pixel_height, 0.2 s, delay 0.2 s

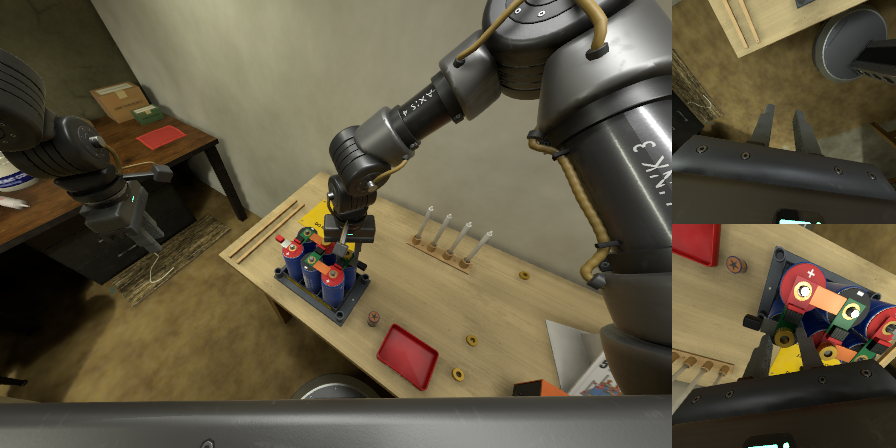R 30 486 318, 0 100 0, -100 0 2, 35. L -373 372 273, 0 100 0, 36 0 -93, 27. Base. Camera 675, 0 76 65, 100 0 0

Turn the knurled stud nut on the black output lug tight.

R346251190499502500465 L154239303 B500500500
